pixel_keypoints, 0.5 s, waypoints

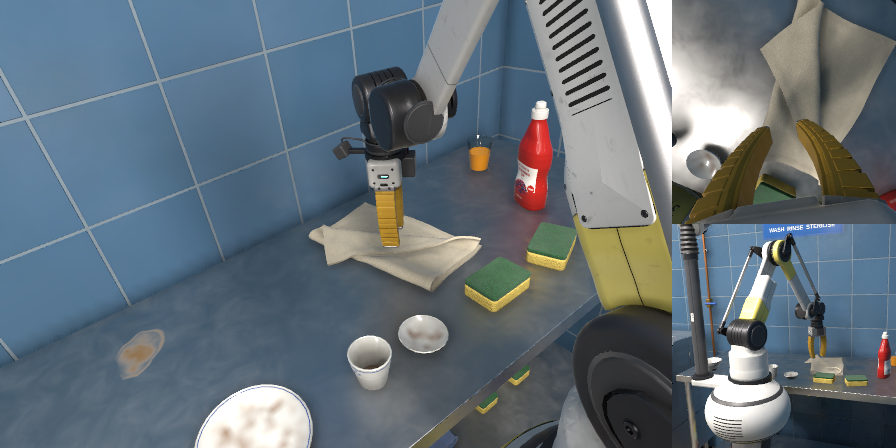R 106 19 791, 15 83 54, 23 -56 79, 38. Camera 532, -14 -83 -55

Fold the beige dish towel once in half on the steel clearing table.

R483448509496546505489518513
